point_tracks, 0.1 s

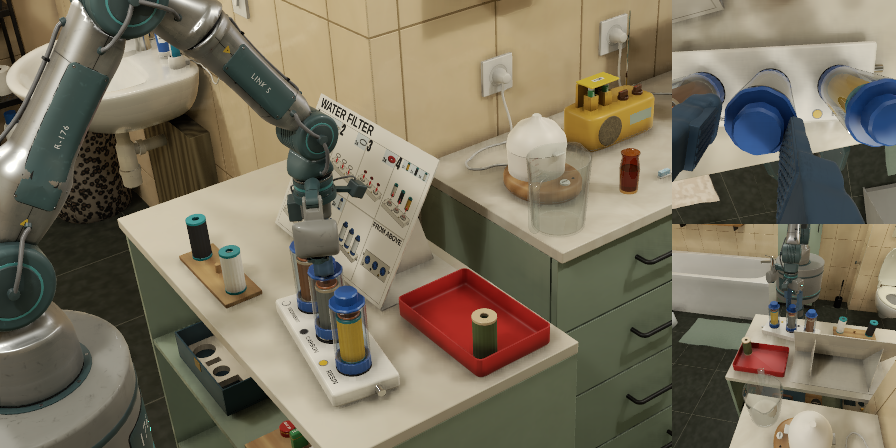R -20 71 1628, 10 86 50, 2 50 -87, 48. Base. Camera 1838, -10 -86 -50
0: (314.9, 202.8, 1.568)
1: (322.5, 255.0, 1.657)
2: (322.9, 276.9, 1.599)
base: (0.000, 0.000, 0.000)

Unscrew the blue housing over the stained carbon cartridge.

0: (307.9, 203.1, 1.571)
1: (325.9, 255.7, 1.655)
2: (305.4, 276.4, 1.605)
